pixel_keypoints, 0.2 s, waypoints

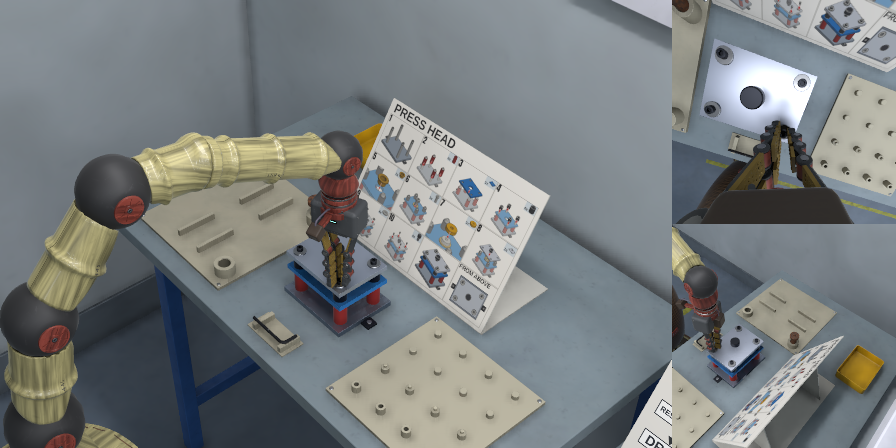R 8 94 1953, 1 76 65, 88 30 -37, 10. Base. Camera 1470, -1 -76 -65

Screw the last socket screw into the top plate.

R503501500499569500505579499 B500500500
